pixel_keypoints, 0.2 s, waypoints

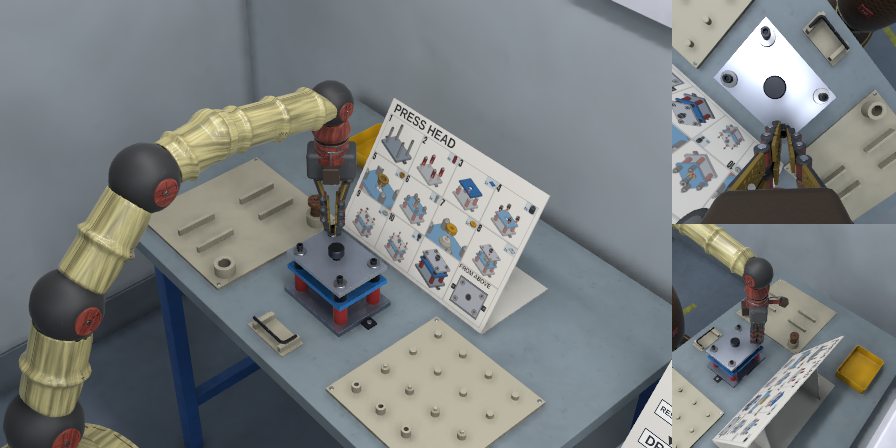R -6 -5 2061, 1 76 65, -100 -1 3, 9. Base. Camera 1470, -1 -76 -65

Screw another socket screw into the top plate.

R495422500505499497486491503 B500500500
